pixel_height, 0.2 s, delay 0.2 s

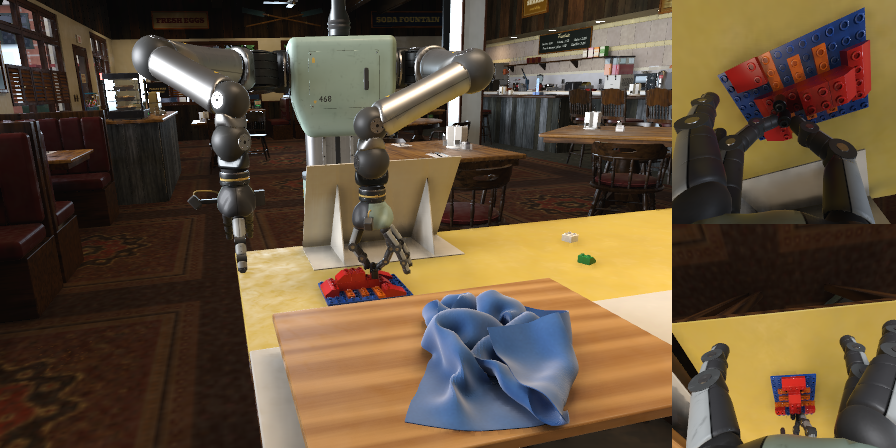R -210 328 996, 0 100 0, -21 0 98, 126, tips 0 -76 145, 23 102 129, 0 73 147, -23 102 129. L 73 388 1080, 0 100 1, -97 0 25, 10, tips 0 15 145, 23 -79 145, 0 -13 147, -23 -78 145. Base. Camera 450, -1 26 97, 100 3 0

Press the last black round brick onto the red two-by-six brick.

R240252122500500500500t500501500i500500500m500500500r500500500 L372262061500500500490t500493497i500500500m500511496r500500500 B500500500
